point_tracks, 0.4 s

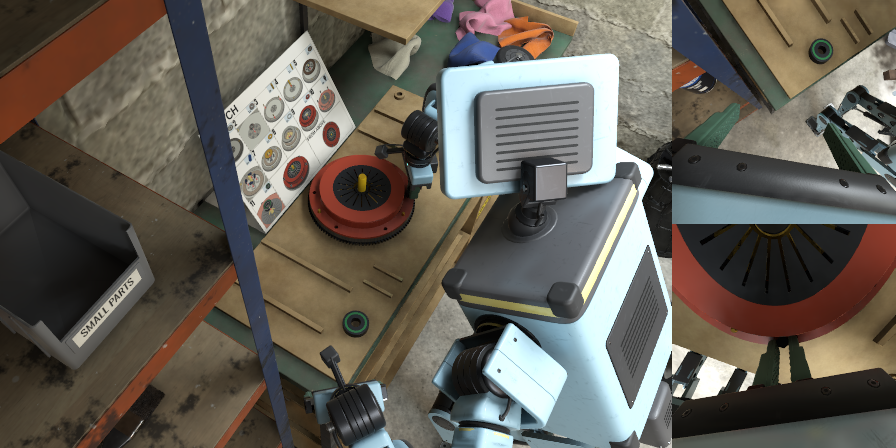R 186 -81 1477, 0 57 82, -13 -82 56, 14. L 11 305 1107, -9 11 99, 98 -16 11, 110. Base. Camera 1237, 0 -57 -82
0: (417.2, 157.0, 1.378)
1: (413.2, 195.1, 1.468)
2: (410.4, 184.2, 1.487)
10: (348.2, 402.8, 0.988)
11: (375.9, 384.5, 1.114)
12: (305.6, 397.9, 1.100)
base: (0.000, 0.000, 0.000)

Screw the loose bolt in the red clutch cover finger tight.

0: (416.8, 158.1, 1.375)
1: (410.0, 193.7, 1.469)
2: (413.0, 187.8, 1.479)
10: (348.3, 402.8, 0.988)
11: (375.9, 384.5, 1.113)
12: (305.7, 397.9, 1.100)
